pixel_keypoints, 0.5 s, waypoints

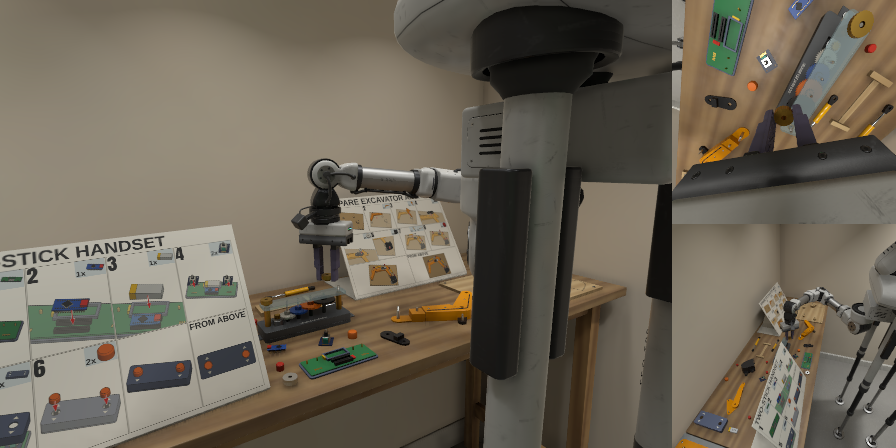R -19 114 840, 3 99 16, -92 -3 39, 25. Base. Camera 379, -3 -99 -17

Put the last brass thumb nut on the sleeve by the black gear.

R500500566505573577497575553
